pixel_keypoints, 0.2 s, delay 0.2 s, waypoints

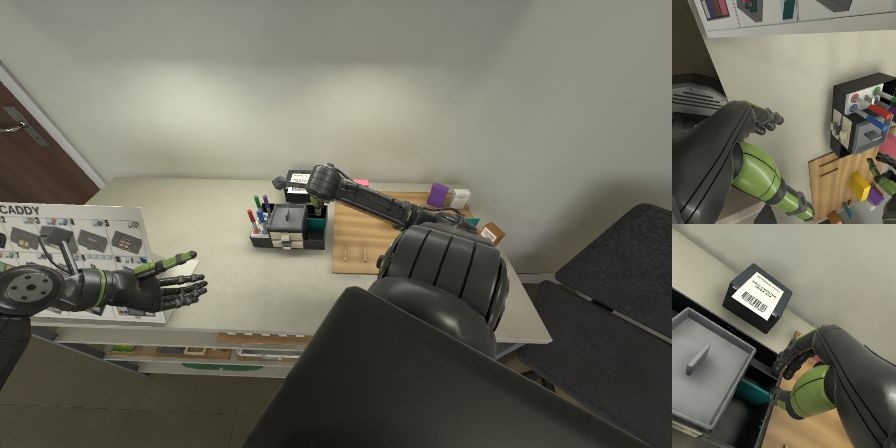R -53 -48 732, -7 62 78, 4 -78 63, 15, tips 15 32 124, 24 62 125, 6 62 125, -10 40 66, -22 39 59. L -299 96 507, 83 -25 49, 28 -59 -76, 96, tips 15 12 123, 21 -106 124, 4 -106 125, -13 -107 122, -28 -104 102. Base. Head -58 47. Camera 620, 0 -68 -73

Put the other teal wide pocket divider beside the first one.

R509425484516478478516463487t500499500i500501500m500501500r500500500l500501499 L288598500t500500500i500500500m500500500 B500500500 E502500
